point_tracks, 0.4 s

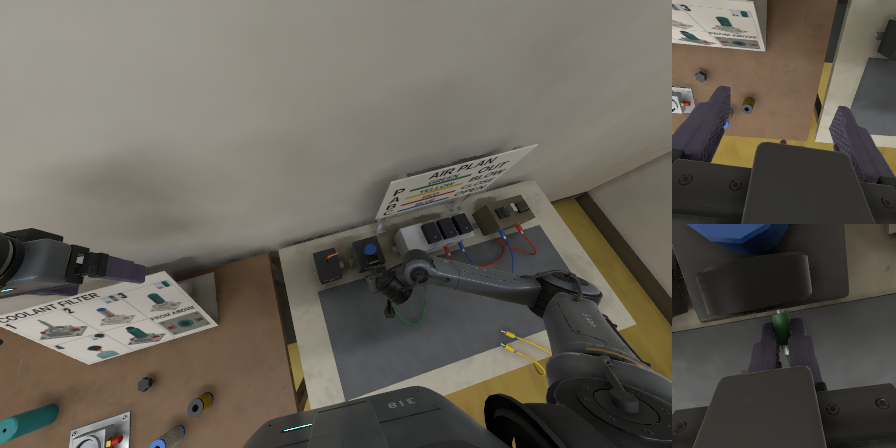R 138 186 787, -8 11 99, 96 -26 10, 13. L -374 90 359, 0 36 93, 98 -17 7, 94. Base. Head -11 69. Camera 857, 0 -36 -93
0: (384.3, 280.9, 0.668)
1: (369.8, 277.2, 0.785)
2: (378.7, 274.6, 0.789)
10: (-3.6, 264.8, 0.247)
11: (138.9, 272.2, 0.363)
12: (64.0, 285.8, 0.355)
base: (0.000, 0.000, 0.000)
head: (-0.188, 1.200)

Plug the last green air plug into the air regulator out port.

0: (383.0, 277.2, 0.672)
1: (370.5, 273.5, 0.790)
2: (375.9, 271.9, 0.792)
10: (-4.3, 264.9, 0.247)
11: (138.5, 272.2, 0.363)
12: (63.6, 285.9, 0.355)
